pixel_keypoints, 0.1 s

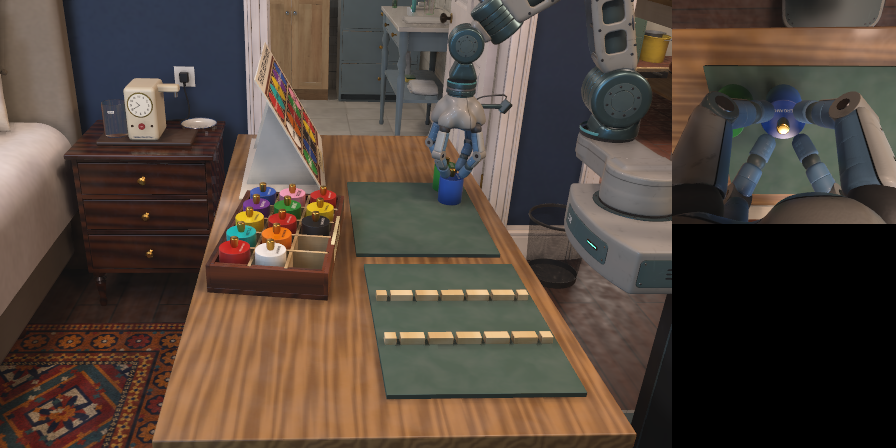R 251 -122 1429, -2 90 43, -68 30 -67, 34, tips 0 -27 158, 26 0 157, 0 26 158, -27 0 157. Base. Camera 585, 2 -90 -43

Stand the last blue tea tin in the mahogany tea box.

R621336501621412500609420503t500500500i500500500m500500500r500500500 B500500500
